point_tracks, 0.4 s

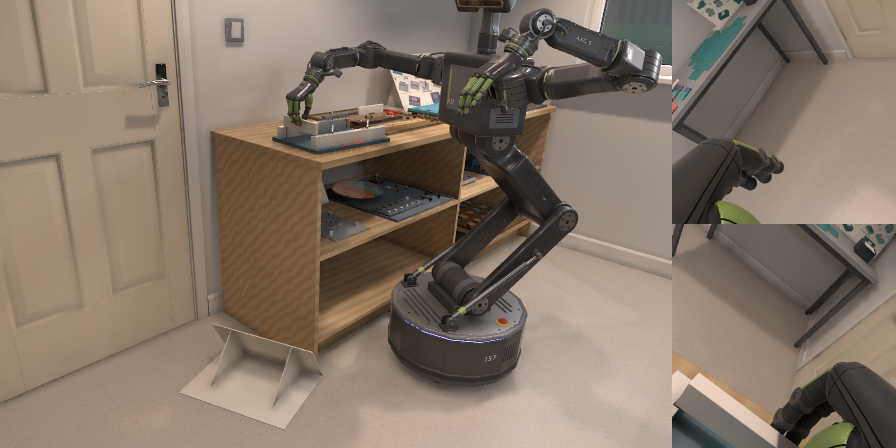R -122 -355 1811, -5 94 35, -71 21 -67, 5, tips 15 37 124, 22 58 125, 5 57 125, -9 40 60, -20 38 54. L 358 -277 1266, -3 93 37, 96 -8 28, 96, tips 15 12 123, 21 -106 124, 4 -106 125, -13 -107 122, -28 -104 102. Base. Camera 1254, 3 -93 -37
0: (300.6, 85.1, 1.770)
1: (302.5, 120.4, 1.820)
2: (297.0, 121.0, 1.803)
3: (0.015, 0.037, 0.124)
4: (0.022, 0.058, 0.125)
5: (0.005, 0.057, 0.125)
6: (-0.009, 0.040, 0.060)
7: (-0.020, 0.038, 0.054)
10: (489.4, 57.0, 1.222)
11: (503.1, 108.3, 1.282)
12: (461.3, 109.2, 1.249)
13: (0.015, 0.012, 0.123)
14: (0.021, -0.106, 0.124)
15: (0.004, -0.106, 0.125)
16: (-0.013, -0.107, 0.122)
17: (-0.028, -0.104, 0.102)
base: (0.000, 0.000, 0.000)

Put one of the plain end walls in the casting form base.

0: (300.5, 85.9, 1.770)
1: (301.9, 121.2, 1.819)
2: (297.5, 121.7, 1.806)
3: (0.021, 0.076, 0.101)
4: (0.019, 0.035, 0.114)
5: (0.004, 0.036, 0.113)
6: (-0.010, 0.040, 0.060)
10: (489.3, 57.0, 1.222)
11: (503.1, 108.4, 1.282)
12: (461.2, 109.2, 1.249)
